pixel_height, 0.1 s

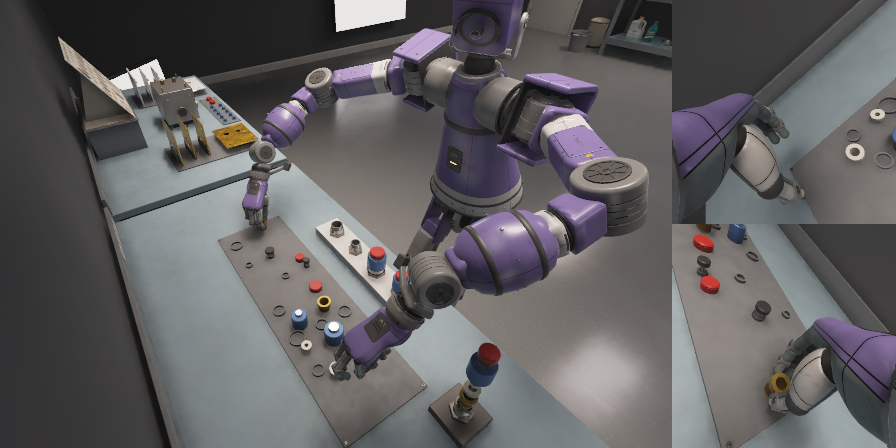R -253 757 901, 1 100 0, -28 0 -96, 22, tips 15 25 125, 24 62 126, 6 62 126, -10 40 66. L 41 626 342, 0 100 0, 92 0 40, 62, tips 15 -8 125, 23 -85 125, 6 -85 125, -10 -41 65. Base. Camera 789, -1 65 76, 100 2 0

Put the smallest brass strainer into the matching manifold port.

R261221031500500500484t502516496i499495498m500496497r500500498 L363361163500500500501t500500500i500500500m499500500r501500500 B500500500
